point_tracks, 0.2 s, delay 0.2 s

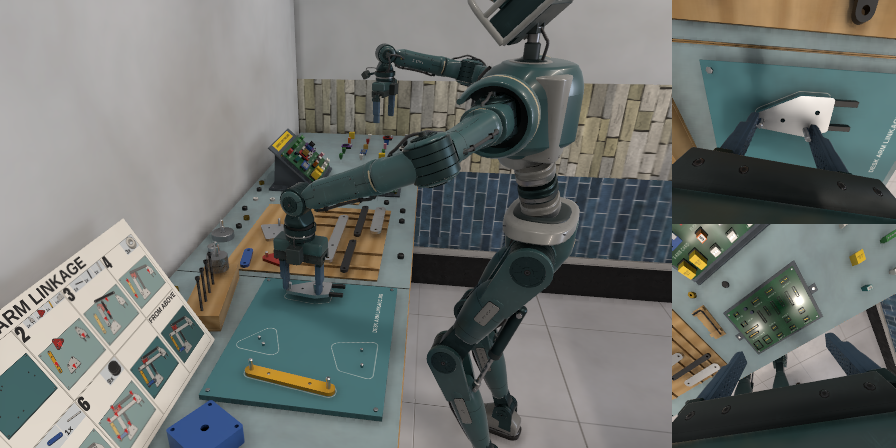R 168 -379 1796, 1 91 42, 49 -37 79, 110. L -75 138 1150, 1 91 42, 95 13 -30, 68. Base. Camera 652, -1 -91 -42
0: (383.9, 79.8, 1.745)
1: (374.9, 118.8, 1.744)
2: (390.4, 111.2, 1.847)
10: (299.4, 236.7, 1.100)
11: (319.9, 287.8, 1.137)
12: (283.7, 281.5, 1.163)
base: (0.000, 0.000, 0.000)

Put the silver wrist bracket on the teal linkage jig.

0: (383.9, 79.9, 1.745)
1: (374.9, 118.9, 1.745)
2: (390.4, 111.3, 1.847)
10: (299.8, 241.6, 1.107)
11: (318.5, 292.2, 1.144)
12: (285.4, 286.4, 1.168)
